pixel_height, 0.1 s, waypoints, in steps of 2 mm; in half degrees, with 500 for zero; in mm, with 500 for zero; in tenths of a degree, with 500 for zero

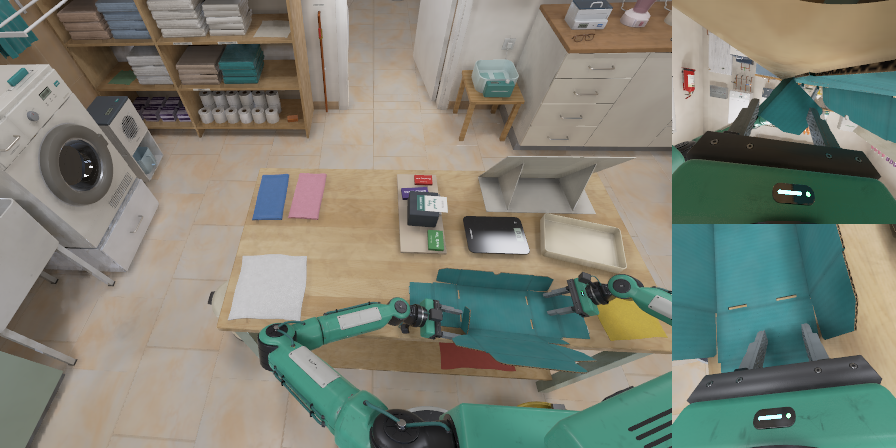R 656 1090 431, -64 76 9, 13 0 99, 50. L 334 1057 357, 96 27 -12, 12 0 99, 70. Base. Camera 1988, -4 81 58, 100 5 0

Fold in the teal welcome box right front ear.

R548305444500500499501 L439317470501501512500 B500500500
